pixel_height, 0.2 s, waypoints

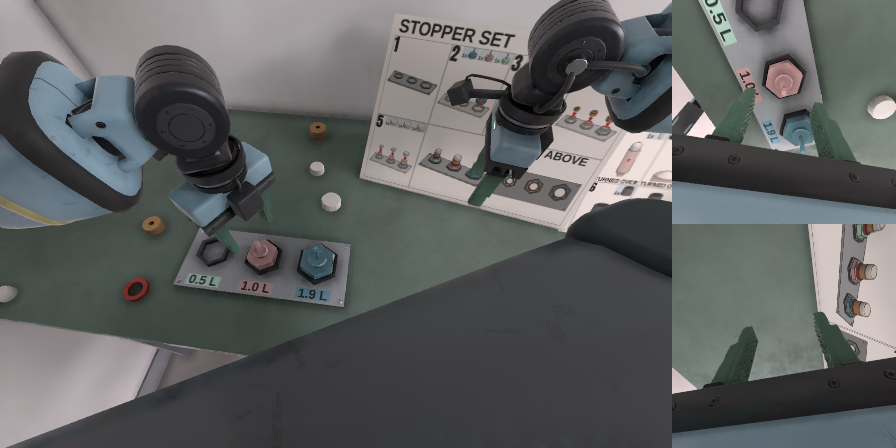R 237 338 300, 0 100 0, 33 0 95, 60. L -133 348 216, 0 100 0, 61 0 79, 58. Base. Camera 457, 0 84 54, 100 0 0

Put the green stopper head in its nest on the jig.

R477182119 L248228109500500500500 B501504494
